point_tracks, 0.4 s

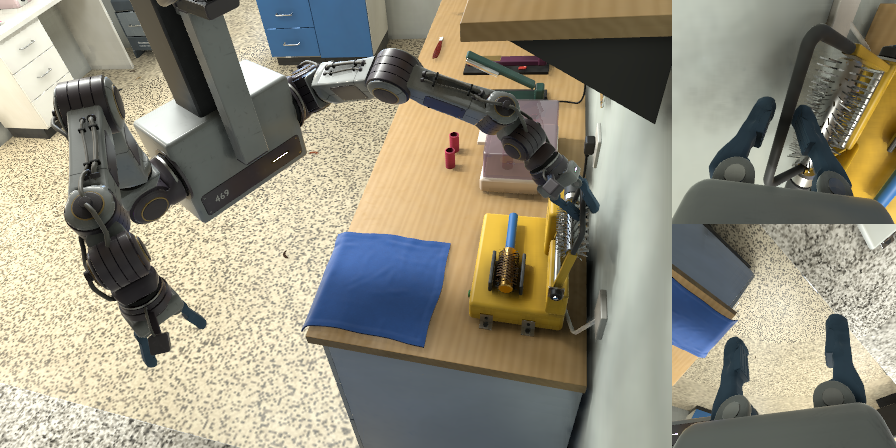R -243 173 788, 18 71 68, -73 56 -39, 72. L 471 -28 995, 69 72 9, -55 43 72, 16. Base. Camera 1044, -18 -71 -68
0: (138.3, 288.4, 0.706)
1: (198.7, 318.6, 0.806)
2: (146.8, 358.5, 0.770)
10: (542.5, 161.7, 0.984)
11: (575.1, 212.4, 1.009)
12: (592.2, 203.8, 0.982)
base: (0.000, 0.000, 0.000)

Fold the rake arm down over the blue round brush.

0: (138.3, 288.4, 0.706)
1: (198.7, 318.6, 0.806)
2: (146.7, 358.5, 0.770)
10: (542.8, 162.6, 0.985)
11: (577.4, 212.2, 1.006)
12: (590.7, 205.5, 0.986)
